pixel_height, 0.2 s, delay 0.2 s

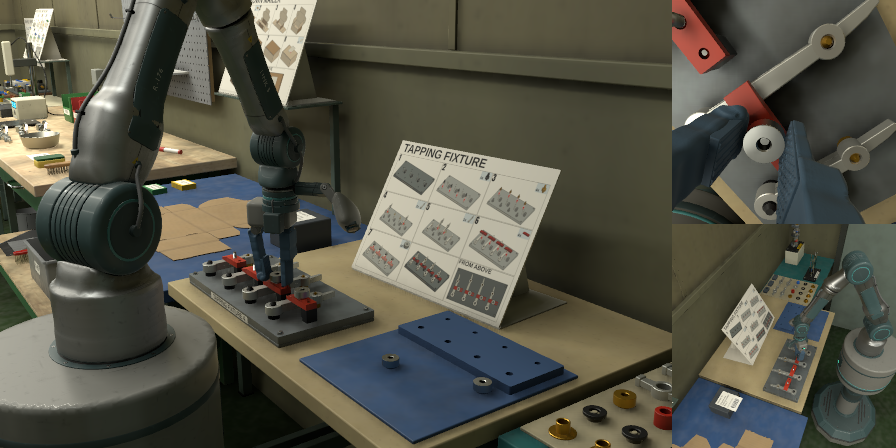R -110 496 1351, 0 100 1, 95 0 -32, 27. Base. Camera 560, -1 28 96, 100 3 0

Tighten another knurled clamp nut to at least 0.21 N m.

R283276065499502500515 B500500500
